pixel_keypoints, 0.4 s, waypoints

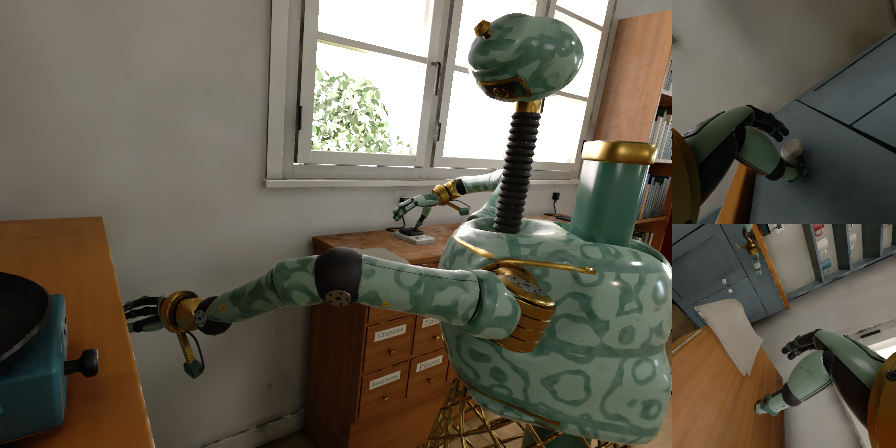R 217 -7 1166, -54 77 33, -79 -34 -51, 72, tips 13 -3 104, 18 82 105, 4 82 105. L -360 163 638, -97 22 -10, 15 23 -96, 46, tips 13 -10 105, 17 -68 105, 3 -69 105. Camera 1088, 7 -97 -22

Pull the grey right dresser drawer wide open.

R595448500582504502559487498t500500500i500500500m500500500 L356619500275660495292629502t499500499i500500500m500499500
